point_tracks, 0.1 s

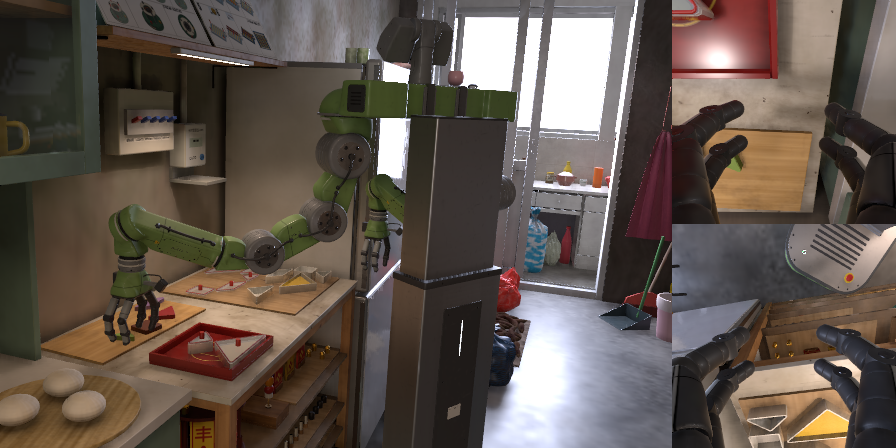R 129 131 1925, -5 98 20, -44 16 -88, 60, tips 18 -38 147, 18 37 147, -18 37 147, -18 -38 147. L -471 247 1365, -6 98 21, -35 18 -92, 72, tips 18 44 147, 18 -44 147, -18 -44 146, -18 44 146. Base. Camera 616, 5 -98 -20
0: (376.8, 227.3, 1.901)
1: (379.0, 260.6, 1.960)
2: (369.6, 265.9, 1.890)
3: (0.018, -0.038, 0.147)
4: (0.018, 0.037, 0.147)
5: (-0.018, 0.037, 0.147)
6: (-0.018, -0.038, 0.147)
10: (131.1, 280.2, 1.339)
11: (118.3, 336.7, 1.322)
12: (144.7, 322.9, 1.407)
13: (0.018, 0.044, 0.147)
14: (0.018, -0.044, 0.147)
15: (-0.018, -0.044, 0.146)
16: (-0.018, 0.044, 0.146)
base: (0.000, 0.000, 0.000)

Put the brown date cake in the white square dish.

0: (376.7, 227.4, 1.901)
1: (379.0, 260.6, 1.960)
2: (369.6, 265.9, 1.890)
4: (0.018, 0.038, 0.147)
5: (-0.018, 0.038, 0.147)
10: (121.8, 280.6, 1.337)
11: (109.4, 337.5, 1.318)
12: (136.0, 323.8, 1.404)
13: (0.018, 0.045, 0.147)
